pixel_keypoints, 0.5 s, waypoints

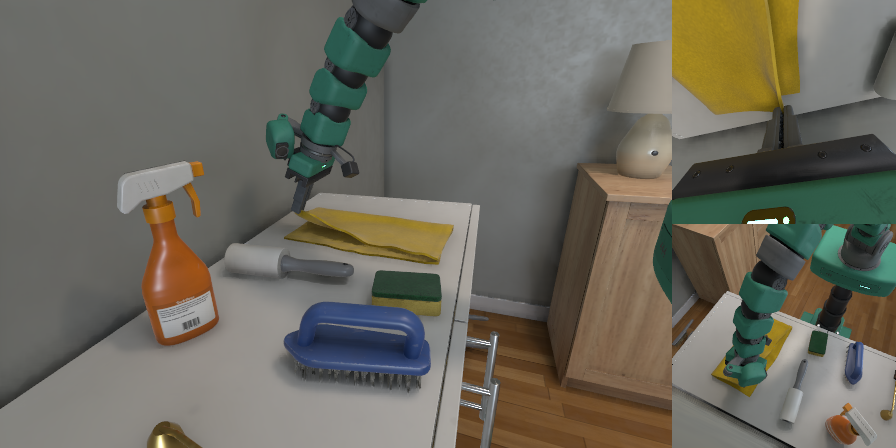R -79 -38 739, -33 80 50, -40 36 -84, 3. Camera 302, -5 -93 -37

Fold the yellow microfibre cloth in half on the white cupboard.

R476407500461480496457484503
